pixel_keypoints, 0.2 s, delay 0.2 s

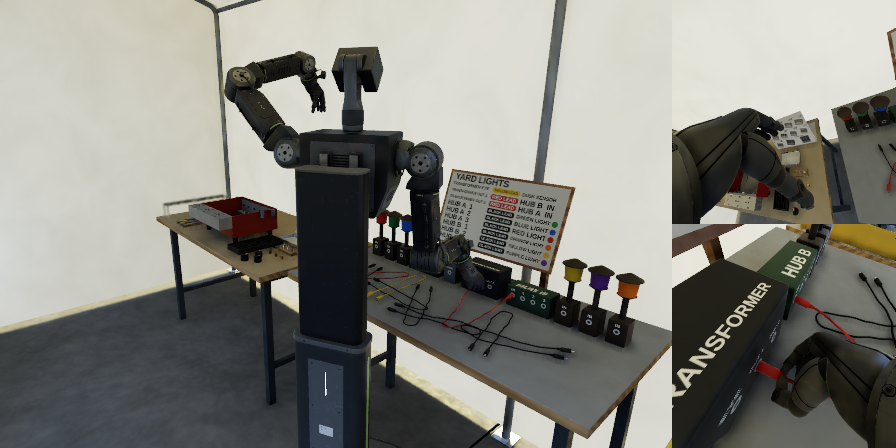R 526 243 1715, 12 69 71, 60 52 -61, 0, tips 14 30 90, 16 45 92, 5 38 53, -8 36 47, -18 35 43. L -71 -454 1796, 0 96 28, -38 26 -89, 81, tips 13 10 103, 18 -89 104, 3 -90 105, -11 -90 102, -24 -88 86. Base. Camera 1570, 0 -96 -28

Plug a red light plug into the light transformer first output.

R639564501633589503639597499t501509495i502490494m500500500r500500500l501499501 L482282502477330502488328502 B500500500
